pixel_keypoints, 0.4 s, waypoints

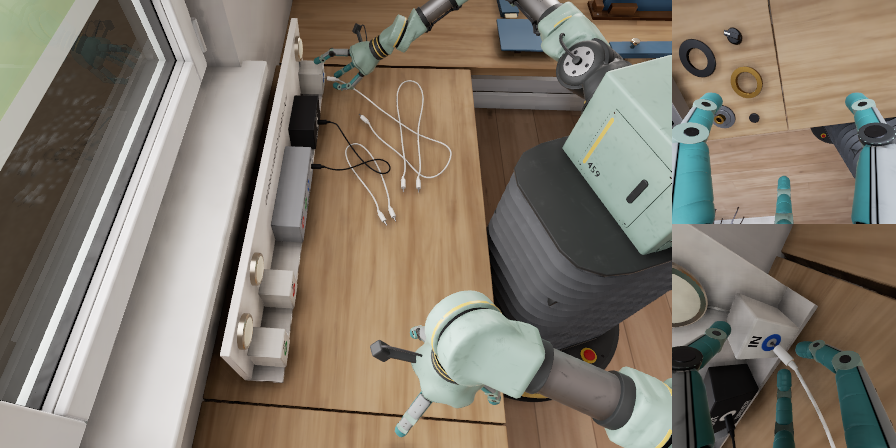R -3 -438 1338, -75 28 60, 66 43 62, 65, tips 0 -73 147, 21 12 147, -21 12 147. L 150 238 666, 4 51 86, -29 -82 50, 142, tips 0 82 147, 71 -41 147, -71 -41 147. Base. Camera 1690, -4 -51 -86

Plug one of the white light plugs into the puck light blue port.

R530249500490267503506291498t500500500i493495500m508495500 L614708500579661500623824500 B500500500
